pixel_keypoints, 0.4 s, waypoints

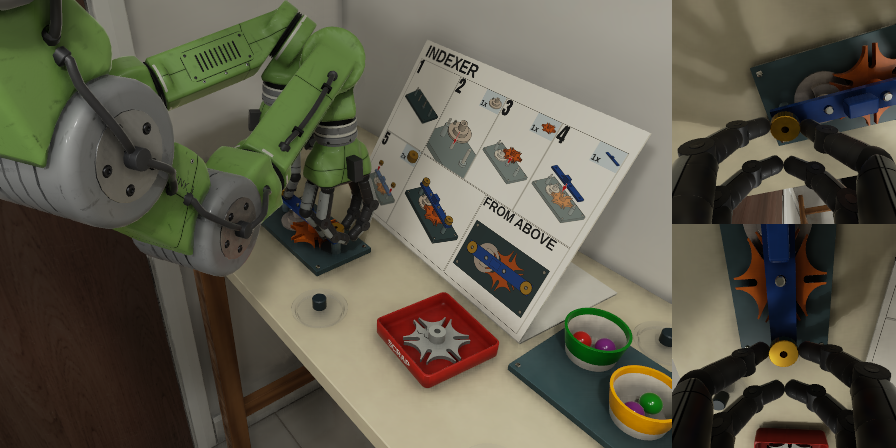R 8 10 886, 6 86 51, 83 -32 45, 24, tips 18 -20 147, 18 20 146, -18 8 143, -18 -8 142. L -103 -64 995, -12 85 52, 31 53 -79, 25, tips 18 21 147, 18 -20 146, -18 -8 143, -18 8 142. Base. Camera 569, -1 -83 -56

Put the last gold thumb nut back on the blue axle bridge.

R503397506509517497510486527t500492499i500505500m500515503r500484503 L443343499460451501430444481t500505500i500495500m500485503r500515503 B500500500
